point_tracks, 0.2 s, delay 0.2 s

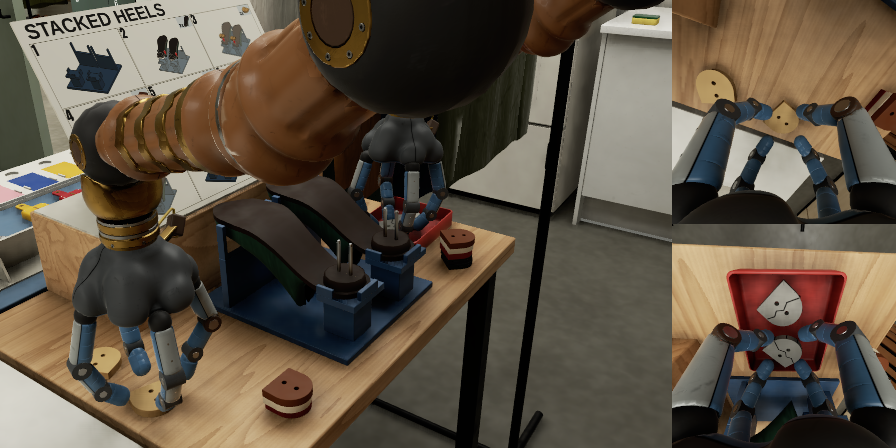R 99 -5 1138, -6 94 33, 22 34 -92, 51, tips 0 -33 179, 41 0 178, 0 37 180, -36 0 178. L -210 177 772, 1 90 43, 82 -25 51, 54, tips 0 37 178, 36 0 178, 0 -37 178, -36 0 178. Camera 529, -1 -90 -44
0: (400.7, 150.2, 1.098)
1: (387.8, 212.9, 1.170)
2: (400.2, 227.0, 1.105)
3: (0.000, -0.033, 0.179)
4: (0.041, 0.000, 0.178)
5: (0.000, 0.037, 0.180)
6: (-0.036, 0.000, 0.178)
10: (137.5, 287.3, 0.720)
11: (182.0, 366.1, 0.791)
12: (119.3, 390.1, 0.752)
13: (0.000, 0.037, 0.178)
14: (0.036, 0.000, 0.178)
15: (0.000, -0.037, 0.178)
16: (-0.036, 0.000, 0.178)

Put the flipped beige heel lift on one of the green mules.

0: (401.0, 144.3, 1.093)
1: (387.3, 206.9, 1.170)
2: (401.3, 222.3, 1.097)
3: (0.000, -0.039, 0.179)
5: (0.000, 0.040, 0.179)
6: (-0.039, 0.000, 0.178)
10: (139.1, 298.8, 0.725)
11: (184.0, 375.4, 0.797)
12: (119.8, 400.5, 0.757)
13: (0.000, 0.038, 0.179)
14: (0.038, 0.000, 0.179)
15: (0.000, -0.038, 0.179)
16: (-0.038, 0.000, 0.179)
